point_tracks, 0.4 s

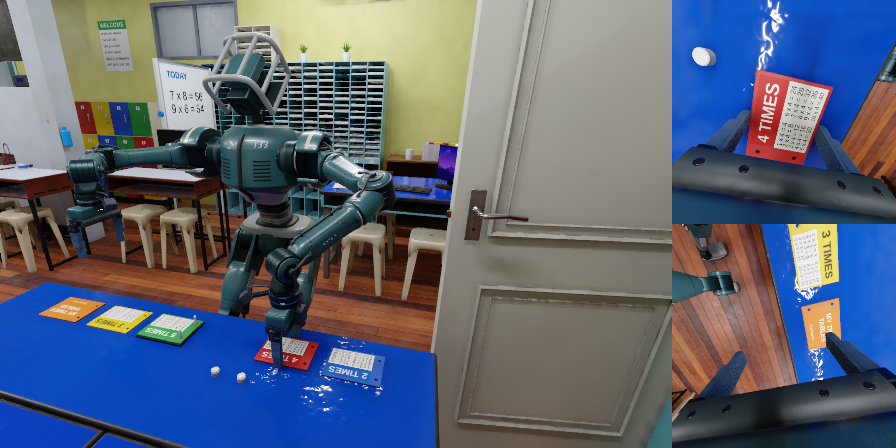R -660 59 942, -1 94 34, -25 32 -91, 110. L -112 283 766, -1 94 33, 25 -32 91, 89. Base. Camera 540, 1 -94 -33
0: (91.5, 203.0, 0.902)
1: (120.7, 235.7, 1.001)
2: (79.4, 253.2, 0.883)
10: (284.1, 301.3, 0.726)
11: (294.6, 331.7, 0.816)
12: (276.3, 363.2, 0.716)
base: (0.000, 0.000, 0.000)

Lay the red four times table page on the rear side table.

10: (283.7, 302.3, 0.726)
11: (293.9, 333.2, 0.814)
12: (276.3, 363.4, 0.718)
